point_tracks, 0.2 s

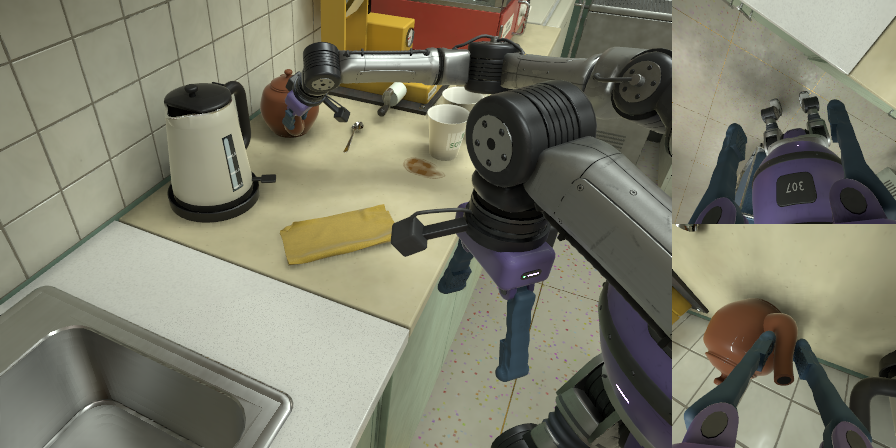R -90 -236 1162, -30 25 92, -66 64 -39, 23. L 143 96 520, 0 78 62, -31 -59 74, 100. Camera 623, 0 -78 -62
0: (308.4, 89.9, 1.052)
1: (301.0, 110.7, 1.171)
2: (287.6, 121.7, 1.154)
10: (503.5, 225.7, 0.445)
11: (450.5, 279.5, 0.564)
12: (513.9, 368.6, 0.475)

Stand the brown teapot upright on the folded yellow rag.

0: (323.1, 90.4, 1.049)
1: (305.8, 114.9, 1.159)
2: (300.6, 120.5, 1.150)
10: (503.9, 225.8, 0.445)
11: (450.6, 279.6, 0.564)
12: (514.0, 368.8, 0.475)
